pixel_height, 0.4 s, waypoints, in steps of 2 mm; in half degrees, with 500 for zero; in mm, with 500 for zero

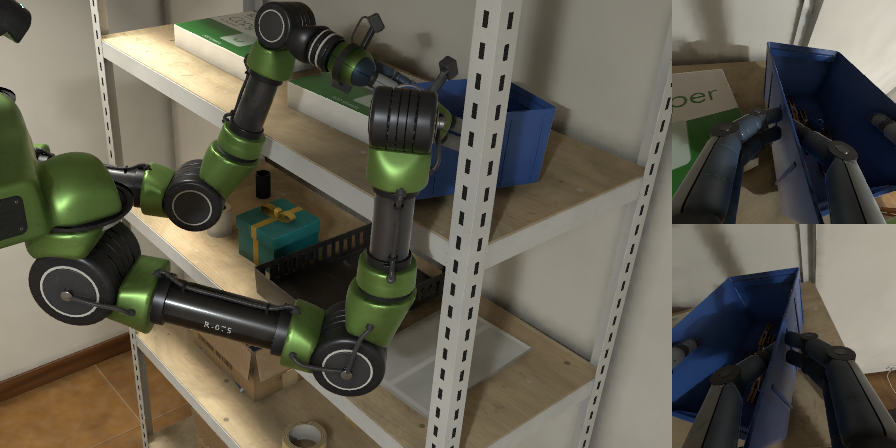R 196 446 1064, 67 45 58, 60 13 -79, 0, tips 0 -7 144, 12 8 146, -12 7 146. L 139 446 1199, 88 47 8, 15 -13 -98, 0, tips 0 6 144, 12 -9 146, -12 -8 145. Camera 1933, 1 49 87, 100 -3 0

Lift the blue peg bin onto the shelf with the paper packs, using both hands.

R465131743500500500500t500523486i500479489m500479490 L417099742500501499500t500478486i500521489m500519491
